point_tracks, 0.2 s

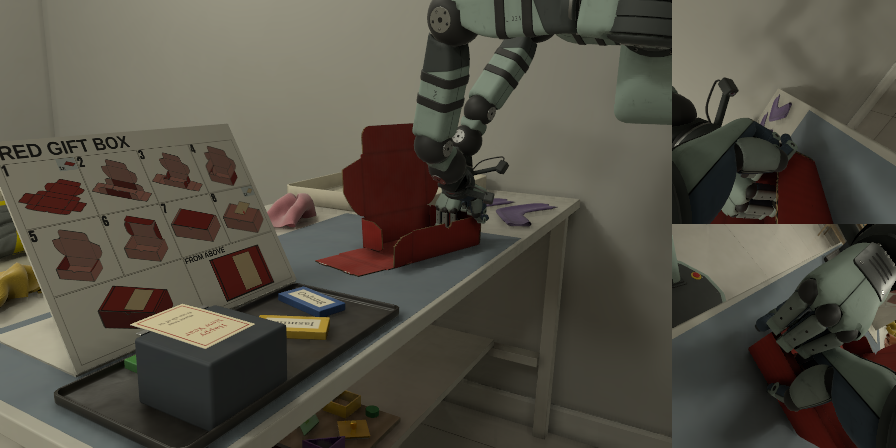R 265 18 1336, 15 89 42, -58 43 -70, 4, tips 14 31 104, 17 49 104, 4 47 104, -11 46 102. L 294 2 1285, 11 87 49, -58 45 -68, 0, tips 29 -55 86, 17 -35 53, 5 -33 56, -8 -32 49. Base. Camera 1123, 1 -97 -23
0: (452.3, 180.6, 1.285)
1: (458.4, 228.8, 1.344)
2: (453.6, 233.6, 1.328)
3: (0.014, 0.031, 0.104)
4: (0.017, 0.049, 0.104)
5: (0.004, 0.047, 0.104)
6: (-0.011, 0.046, 0.102)
10: (474.5, 172.1, 1.227)
11: (472.3, 226.0, 1.278)
12: (476.3, 221.7, 1.292)
13: (0.029, -0.055, 0.086)
14: (0.017, -0.035, 0.053)
15: (0.005, -0.033, 0.056)
16: (-0.008, -0.032, 0.049)
base: (0.000, 0.000, 0.000)

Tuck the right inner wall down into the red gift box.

0: (451.8, 181.1, 1.286)
1: (457.6, 229.5, 1.344)
2: (453.6, 233.5, 1.330)
3: (0.015, 0.056, 0.092)
4: (0.017, 0.035, 0.098)
5: (0.004, 0.042, 0.101)
10: (466.6, 159.9, 1.209)
11: (464.8, 215.3, 1.260)
12: (469.0, 211.1, 1.273)
13: (0.028, -0.055, 0.086)
14: (0.018, -0.035, 0.053)
15: (0.005, -0.034, 0.057)
